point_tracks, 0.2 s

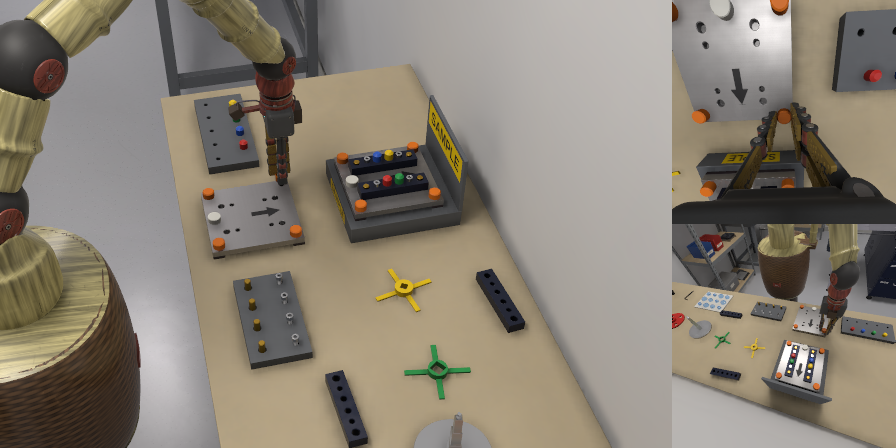R -114 -110 1899, 0 72 70, -23 -68 70, 22. Base. Camera 1298, 0 -72 -69
0: (276.9, 124.0, 1.815)
1: (281.6, 176.5, 1.884)
2: (277.8, 163.6, 1.913)
base: (0.000, 0.000, 0.000)

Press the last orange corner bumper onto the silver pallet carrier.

0: (276.7, 124.1, 1.814)
1: (280.4, 173.2, 1.891)
2: (278.6, 167.0, 1.905)
